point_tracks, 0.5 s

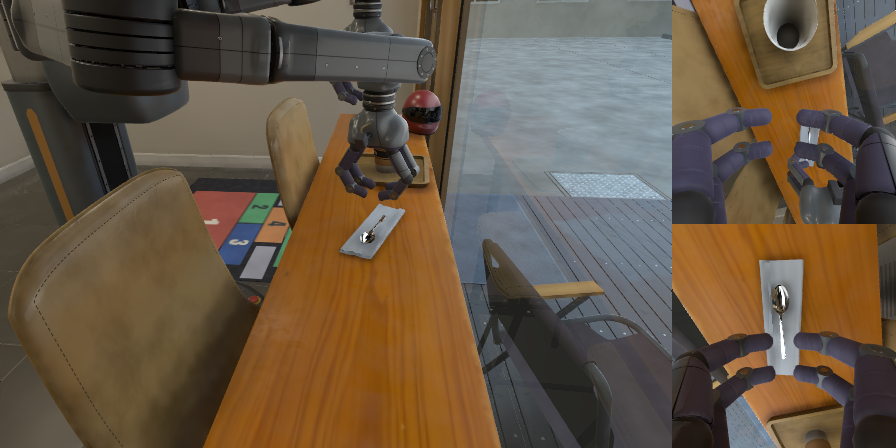R 83 -58 841, 2 88 48, -91 -18 38, 22, tips 22 -21 156, 22 20 156, -22 20 156, -22 -20 156. L 70 -273 941, 2 87 49, 91 19 -38, 26, tips 22 22 156, 22 -23 156, -22 -23 156, -22 22 156. Camera 436, -2 -87 -49
0: (376.9, 137.4, 0.784)
1: (385.1, 196.3, 0.833)
2: (365.8, 193.0, 0.849)
3: (0.022, -0.021, 0.156)
4: (0.022, 0.020, 0.156)
5: (-0.022, 0.020, 0.156)
6: (-0.022, -0.020, 0.156)
10: (366.1, 46.9, 0.882)
11: (374.9, 104.4, 0.932)
12: (356.1, 102.9, 0.949)
13: (0.022, 0.022, 0.156)
14: (0.022, -0.023, 0.156)
15: (-0.022, -0.023, 0.156)
16: (-0.022, 0.022, 0.156)

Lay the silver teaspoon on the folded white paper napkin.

0: (369.6, 83.9, 0.738)
1: (378.5, 149.6, 0.787)
2: (358.3, 147.1, 0.803)
5: (-0.022, 0.021, 0.156)
10: (366.0, 46.9, 0.882)
11: (374.9, 104.4, 0.932)
12: (356.0, 102.8, 0.949)
13: (0.022, 0.022, 0.157)
15: (-0.022, -0.022, 0.156)
